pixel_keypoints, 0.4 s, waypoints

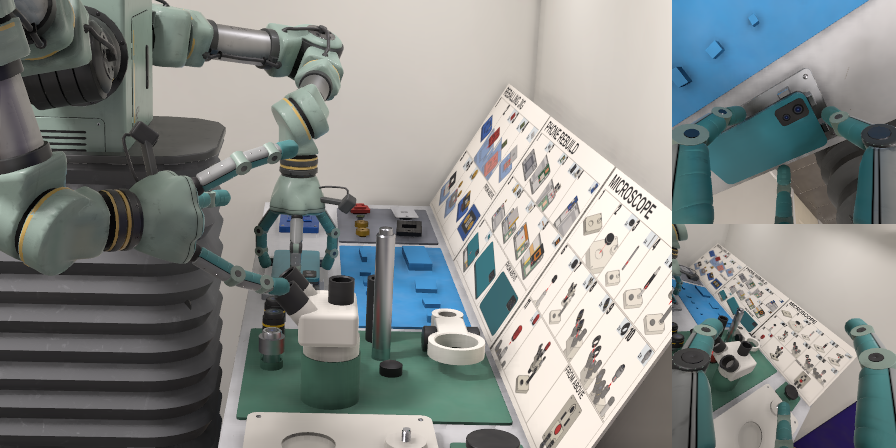R -80 -13 1174, 80 -6 60, 60 19 -78, 142, tips 0 -82 147, 71 41 147, -71 41 147. L -64 66 1785, -4 97 26, 2 26 -97, 95, tips 0 56 147, 48 -28 147, -48 -28 147. Base. Camera 1313, 3 -97 -25

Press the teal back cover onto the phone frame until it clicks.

R321489500384460500467502500 L461437498459563496460532499t500499500i500500500m500500500 B500500500
